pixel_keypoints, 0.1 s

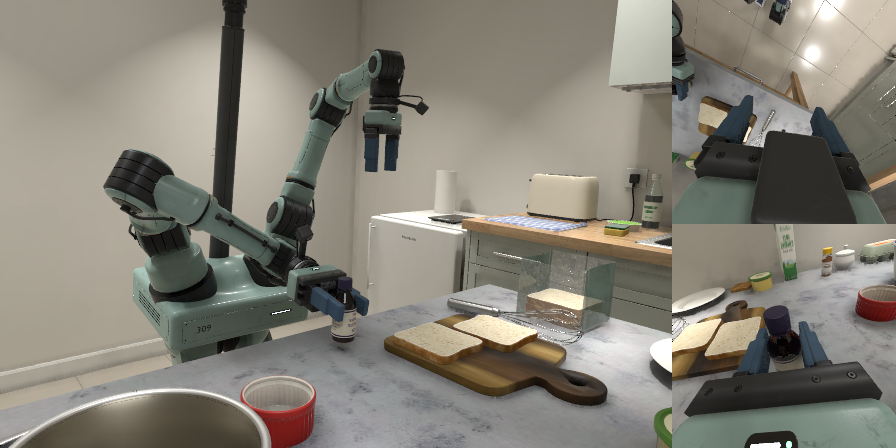R 23 139 813, 60 31 -74, -79 7 -61, 41. L 104 -133 1136, -3 99 16, 54 -12 83, 84. Camera 341, 3 -99 -16

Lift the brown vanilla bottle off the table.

R473580499525618495500627502 L544336485553416484530417485
